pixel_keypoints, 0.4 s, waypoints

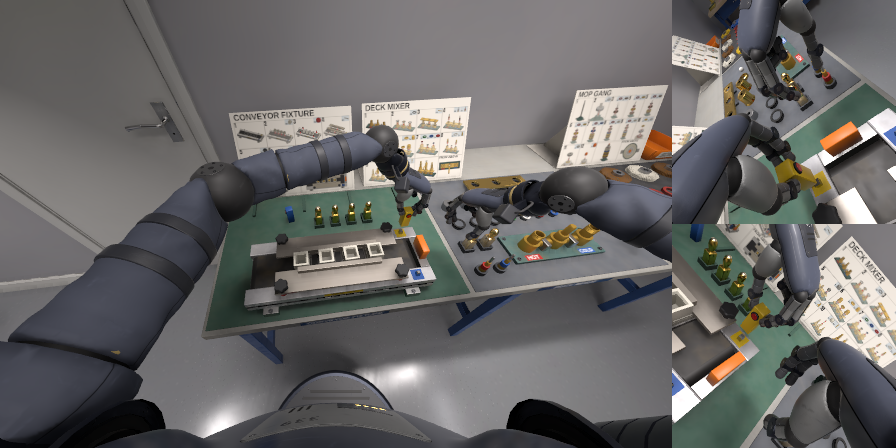R 310 7 554, 1 65 76, -42 -69 59, 42, tips 15 18 124, 24 75 125, 6 75 126, -9 40 66, -22 39 59. L 195 -36 607, 0 65 76, -99 10 -9, 16, tips 15 -31 124, 23 -63 125, 6 -62 125, -10 -43 56, -22 -42 51. Base. Head 0 50. Camera 602, 0 -64 -77

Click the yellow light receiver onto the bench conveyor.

R647447500634517496613488504t500500500i500500500m499501500r500500500l500500500 L581436531565488528573486526t502478492i498510496m500512495r500500500l500500500 B500500500
